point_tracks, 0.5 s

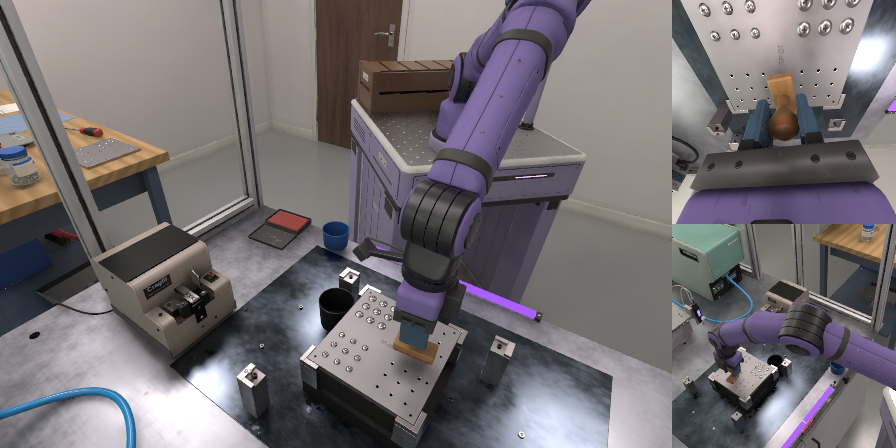R 118 150 531, -1 83 56, 46 -49 74, 30. Camera 573, 1 -83 -56
0: (429.6, 263.0, 0.464)
1: (411.5, 339.6, 0.513)
2: (422.0, 315.4, 0.550)

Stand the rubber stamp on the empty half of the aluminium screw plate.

0: (428.1, 271.0, 0.472)
1: (411.2, 343.7, 0.523)
2: (420.0, 323.2, 0.554)
